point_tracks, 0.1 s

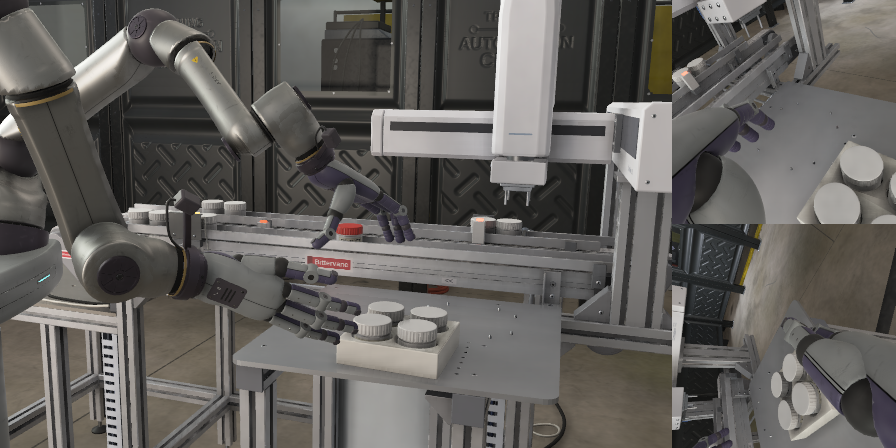R -54 45 898, 44 -28 85, 75 63 -19, 33, tips 61 114 81, 33 159 106, 6 170 111, -22 160 106. L 45 40 1071, 10 99 -7, -78 4 -62, 106, tips 16 38 117, 31 -141 117, 5 -142 118, -20 -143 114. Camera 378, 1 -98 -18
0: (244.5, 289.3, 0.796)
1: (280.1, 244.0, 0.903)
2: (309.7, 269.6, 0.893)
3: (0.061, 0.114, 0.081)
4: (0.033, 0.159, 0.106)
5: (0.006, 0.170, 0.111)
6: (-0.022, 0.160, 0.106)
10: (355.4, 173.4, 1.079)
11: (332.2, 250.4, 1.032)
12: (392.3, 245.6, 1.109)
13: (0.016, 0.038, 0.117)
14: (0.031, -0.141, 0.117)
15: (0.005, -0.142, 0.118)
16: (-0.020, -0.143, 0.114)

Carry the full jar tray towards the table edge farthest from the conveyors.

done
